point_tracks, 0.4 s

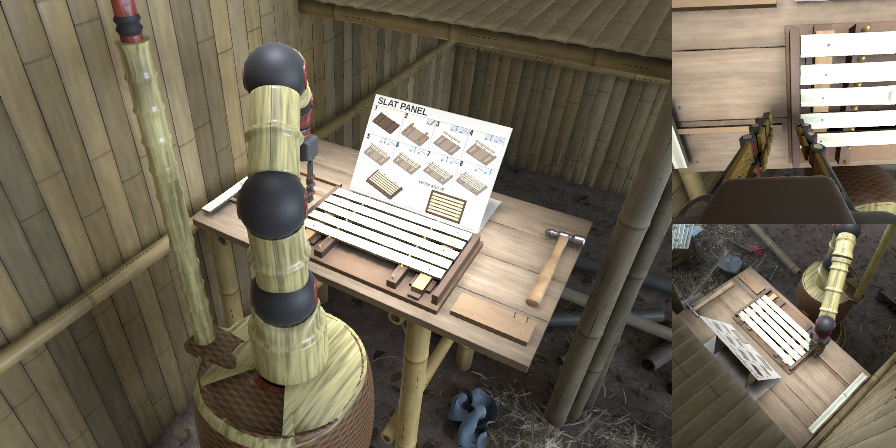R -93 -87 1493, 2 80 60, 84 31 -45, 37. Base. Camera 1713, -2 -80 -61
0: (298.9, 154.0, 1.421)
1: (293.4, 188.9, 1.505)
2: (309.9, 194.7, 1.480)
base: (0.000, 0.000, 0.000)

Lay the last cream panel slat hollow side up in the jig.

0: (264.9, 148.3, 1.455)
1: (260.9, 182.6, 1.540)
2: (276.5, 188.3, 1.515)
